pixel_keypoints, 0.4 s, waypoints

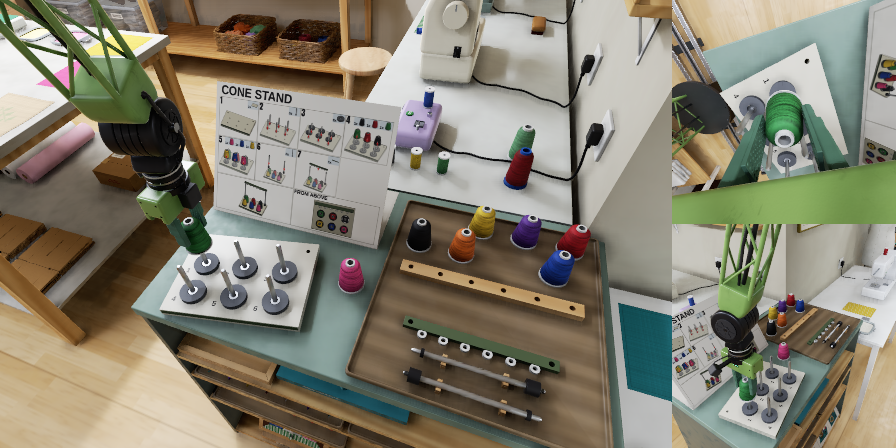R -277 19 776, 5 68 73, 35 -70 63, 45. Camera 683, -6 -68 -73

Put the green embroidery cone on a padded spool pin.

R338451511351534514367504506
